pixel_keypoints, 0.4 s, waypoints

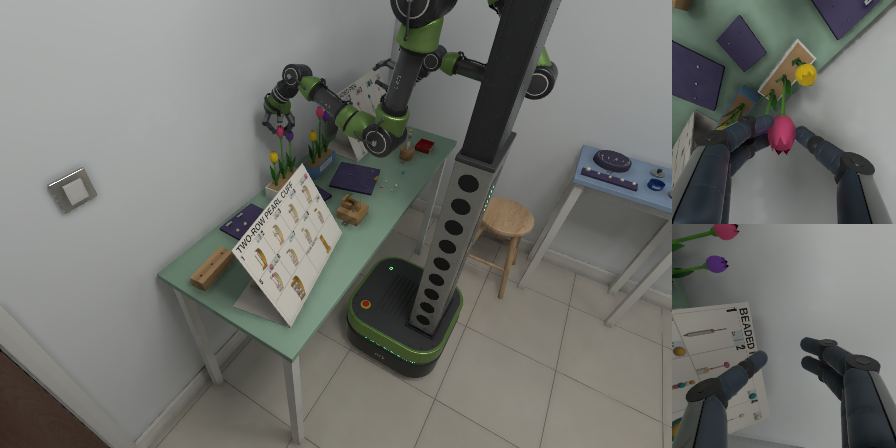R 165 -578 1497, -84 -24 48, -12 -78 -61, 36, tips 0 -27 145, 12 26 147, -12 26 147. L -203 -338 1387, -6 54 84, -99 5 -10, 22, tips 0 20 145, 12 -19 146, -12 -20 146. Base. Camera 983, 3 -73 -68

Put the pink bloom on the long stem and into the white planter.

R570280500541286498541268502t500500500i500500500m500500500 L441319500436359500451359501t500502500i500498500m500498500
